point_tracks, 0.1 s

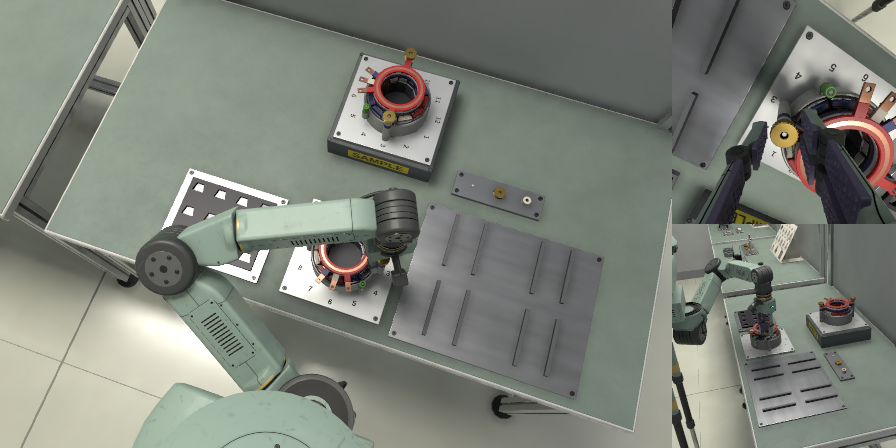R 93 66 1111, 0 32 95, -98 21 -6, 32. Base. Camera 1193, 0 -31 -95
0: (388.1, 238.9, 0.997)
1: (395.9, 254.0, 1.112)
2: (369.8, 259.6, 1.109)
base: (0.000, 0.000, 0.000)

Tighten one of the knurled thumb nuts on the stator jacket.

0: (388.1, 238.7, 0.997)
1: (392.5, 247.8, 1.116)
2: (373.3, 265.5, 1.105)
